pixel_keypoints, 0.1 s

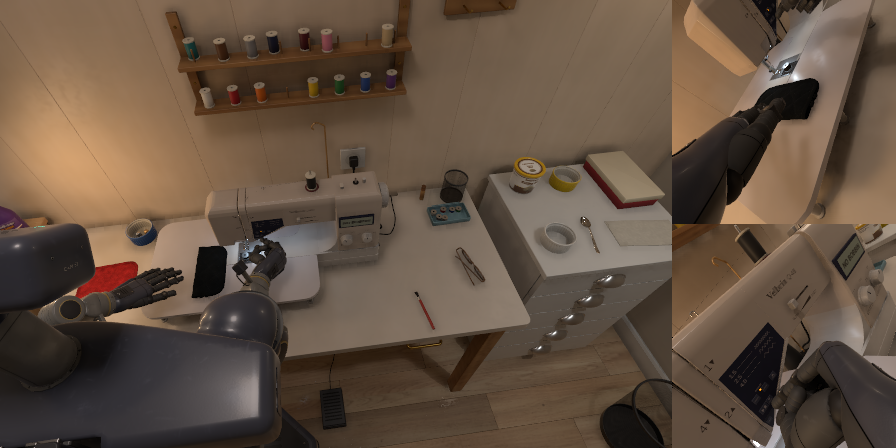R -209 50 1056, -45 -50 74, 88 -39 28, 0, tips 21 44 80, 17 49 125, 6 44 74, -10 40 66, -22 38 60. L -493 226 1016, 9 51 85, -60 71 -36, 29, tips 56 -104 74, 27 -144 97, 4 -153 101, -18 -145 98, -40 -123 85. Base. Camera 1749, -4 -64 -77

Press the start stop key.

R439561500t500500500i500500500m500500500r500500500l500500500 L295598500314630501326613499t500500500i500501501m500500500r500500500l500500500 B500500500
